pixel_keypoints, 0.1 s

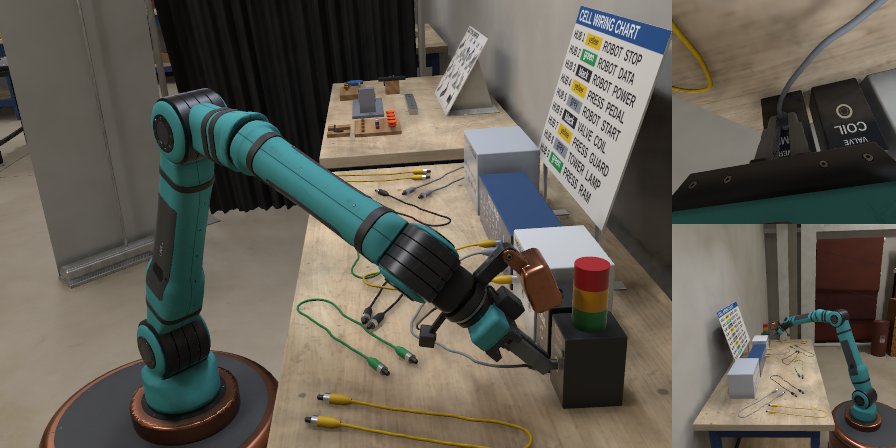R 280 186 959, 77 61 22, 3 -37 93, 13. Base. Camera 608, -8 -93 -37

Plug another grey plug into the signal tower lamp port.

R639624501705714494697685508 B500500500
